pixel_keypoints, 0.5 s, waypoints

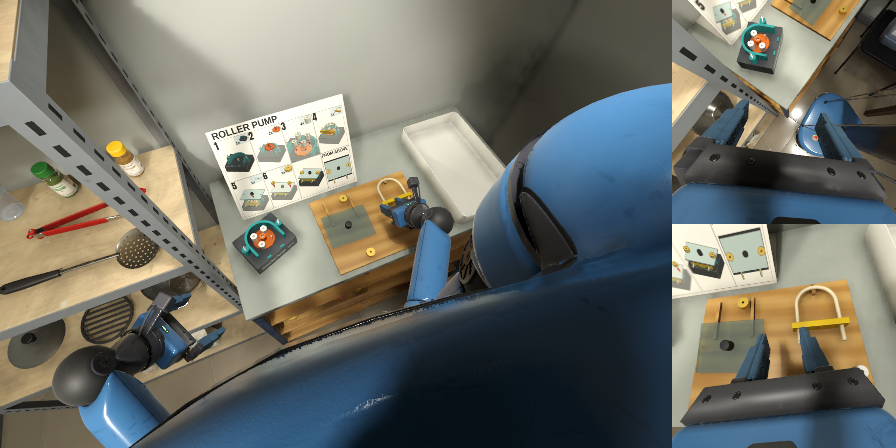R 169 -56 948, -34 -23 91, 89 -40 23, 43. L -282 194 641, 27 -6 96, 75 64 -17, 94. Camera 912, 0 -47 -88

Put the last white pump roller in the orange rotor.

R609493522581479529603474519 L316674500
